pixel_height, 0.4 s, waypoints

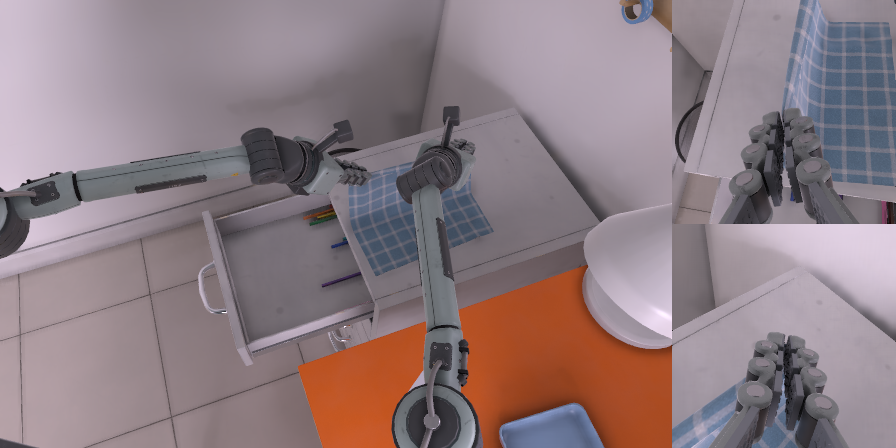R 226 713 609, 44 55 71, 85 0 -52, 2. L 35 708 546, 57 71 41, 59 -1 -80, 2. Camera 962, -1 85 53, 100 1 0

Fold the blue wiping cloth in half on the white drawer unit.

R464147252501499499503 L358174254500500500503
